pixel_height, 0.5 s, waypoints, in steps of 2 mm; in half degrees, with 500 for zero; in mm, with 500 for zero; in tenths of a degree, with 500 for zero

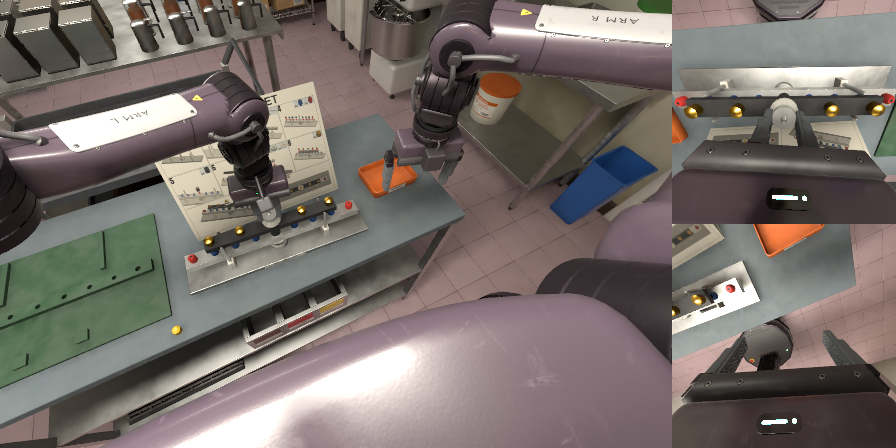R 162 459 392, 0 100 -1, 99 0 14, 110. L -152 543 368, 0 100 0, -96 0 -29, 31. Base. Camera 1481, 0 85 53, 100 0 0

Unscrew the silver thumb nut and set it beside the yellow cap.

R414180511 L268213469500523500515 B500500500
